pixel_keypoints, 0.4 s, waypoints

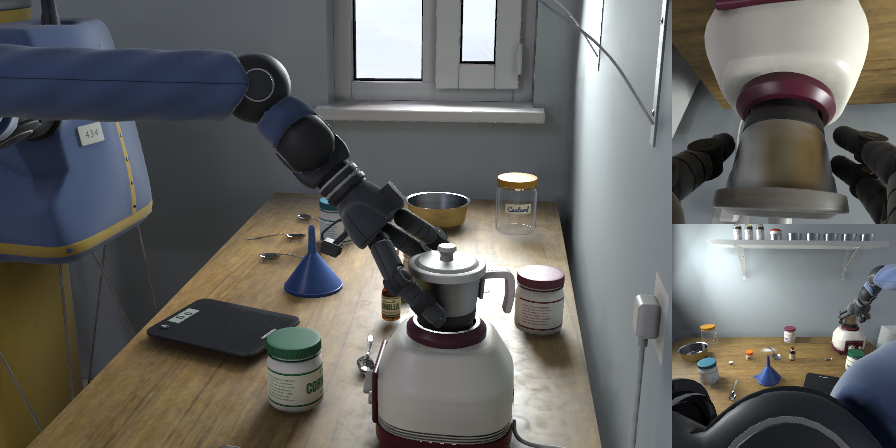R 138 89 1095, 68 74 -2, 35 -30 89, 91, tips 0 -58 178, 15 56 179, -15 57 179. Base. Camera 618, -2 -95 -30

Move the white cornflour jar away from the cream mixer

R542501500592633489616575510t500487499i500513499m500513499 B500500500
